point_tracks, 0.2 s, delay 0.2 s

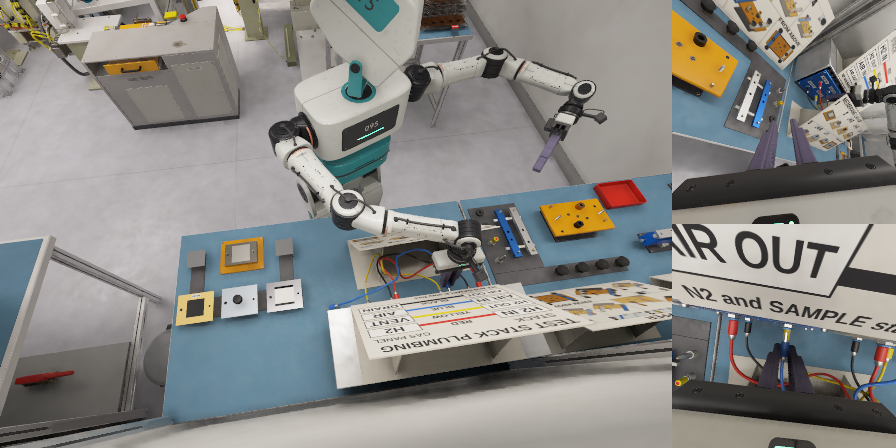R 346 180 946, 9 60 80, -98 18 -2, 14. L 688 -192 1034, -40 89 22, -53 -2 -85, 24. Base. Camera 1060, -1 -46 -89
0: (454.5, 261.7, 0.851)
1: (451.4, 279.7, 0.947)
2: (440.7, 281.7, 0.946)
10: (556.8, 132.8, 1.007)
11: (537.2, 165.3, 1.015)
12: (536.8, 167.7, 1.052)
base: (0.000, 0.000, 0.000)

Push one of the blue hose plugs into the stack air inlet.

0: (455.4, 264.1, 0.847)
1: (450.0, 282.4, 0.943)
2: (443.7, 283.6, 0.943)
10: (556.8, 132.7, 1.007)
11: (537.2, 165.2, 1.015)
12: (536.8, 167.6, 1.052)
